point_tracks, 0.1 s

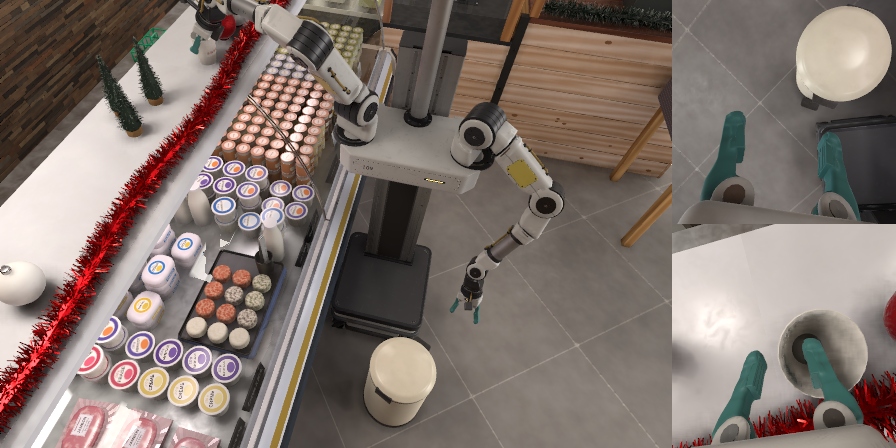R -400 -527 1303, -51 33 80, 28 -81 52, 37. L 442 310 1534, -9 87 48, -80 -35 48, 71. Camera 2007, 3 -61 -79
0: (209.5, 13.3, 1.207)
1: (193.7, 48.3, 1.288)
2: (202.1, 36.6, 1.318)
10: (471.9, 285.2, 1.476)
11: (451.2, 307.5, 1.556)
12: (476.3, 319.3, 1.512)

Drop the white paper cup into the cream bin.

0: (209.2, 15.1, 1.213)
1: (193.3, 49.7, 1.294)
2: (201.7, 38.1, 1.323)
10: (471.9, 285.3, 1.476)
11: (451.3, 307.5, 1.556)
12: (476.3, 319.4, 1.512)
